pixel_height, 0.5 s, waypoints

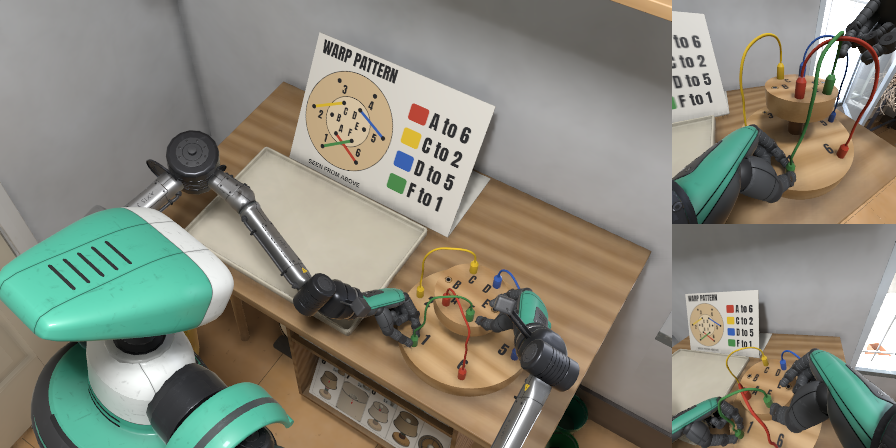R 204 1146 654, -54 74 40, 62 3 79, 15, tips 15 26 125, 15 68 126, 6 43 74, -10 40 66, -21 39 60. L 78 1300 693, 47 78 -41, -68 3 -73, 0, tips 17 -36 124, 16 -58 124, 7 -45 62, -10 -43 56, -22 -42 51. Base. Camera 1356, -4 80 59, 100 5 0

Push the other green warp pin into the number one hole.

R489311210500500500501t500500500i500500500m500500500r500501499l500500500 L409336058500500501499t499472487i506529485m500501501r500500500l501501501 B500500500
